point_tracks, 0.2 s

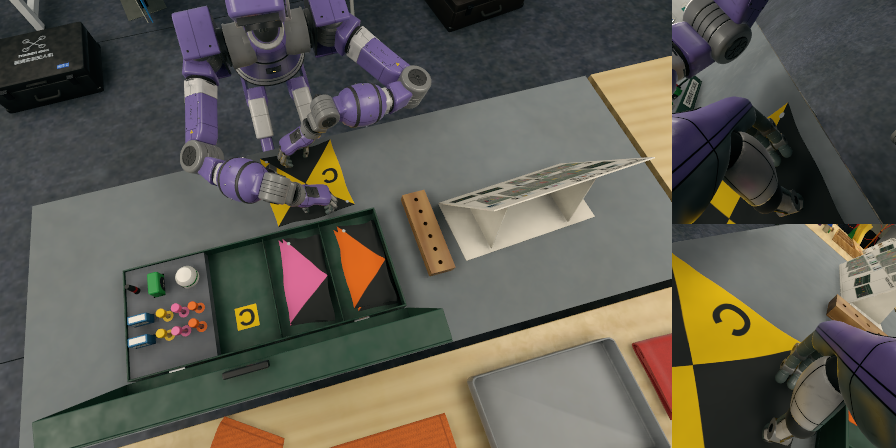R -53 -56 1112, 2 38 92, 96 -27 9, 44, tips 12 9 126, 21 67 125, 4 69 126, -13 68 122. L -132 -217 1179, 2 38 92, 96 -27 10, 39, tips 12 -15 125, 21 -70 126, 4 -68 125, -13 -67 121. Base. Camera 1022, -2 -38 -93
0: (314.4, 185.6, 1.001)
1: (307.3, 207.3, 1.109)
2: (327.6, 201.6, 1.114)
3: (0.012, 0.009, 0.126)
4: (0.021, 0.067, 0.125)
5: (0.004, 0.069, 0.126)
6: (-0.013, 0.068, 0.122)
10: (289.1, 132.7, 1.068)
11: (302.9, 153.2, 1.181)
12: (285.0, 157.8, 1.176)
13: (0.012, -0.015, 0.125)
14: (0.021, -0.070, 0.126)
15: (0.004, -0.068, 0.125)
16: (-0.013, -0.067, 0.121)
base: (0.000, 0.000, 0.000)

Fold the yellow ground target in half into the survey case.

0: (313.0, 186.8, 1.004)
1: (309.0, 207.2, 1.113)
2: (323.5, 203.1, 1.117)
3: (0.014, 0.019, 0.126)
5: (0.004, 0.068, 0.125)
10: (290.7, 133.2, 1.072)
11: (302.1, 154.0, 1.185)
12: (289.1, 157.4, 1.181)
13: (0.014, -0.019, 0.125)
14: (0.021, -0.067, 0.126)
15: (0.004, -0.067, 0.125)
16: (-0.013, -0.068, 0.121)
